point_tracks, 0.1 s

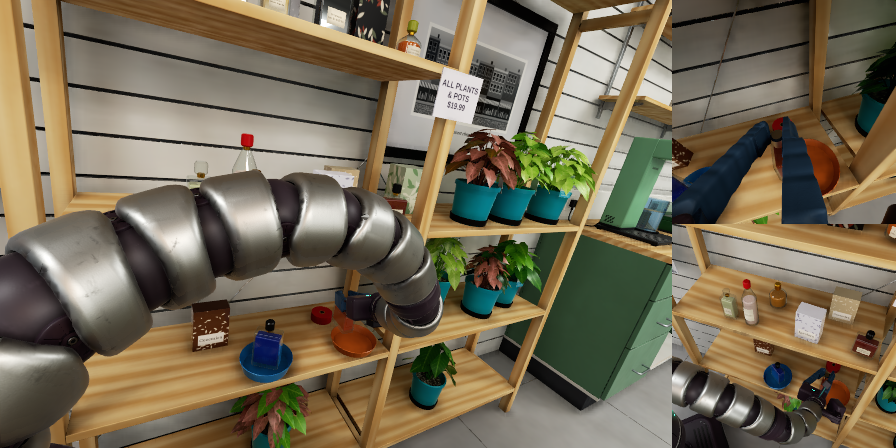R 38 208 926, -37 7 93, 93 3 37, 23. Camera 1200, 15 -94 -30
0: (368.0, 302.9, 0.814)
1: (341.6, 296.8, 0.918)
2: (355.3, 296.0, 0.933)

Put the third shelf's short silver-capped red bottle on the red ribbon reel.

0: (364.0, 304.2, 0.833)
1: (343.0, 297.7, 0.942)
2: (349.4, 297.4, 0.949)
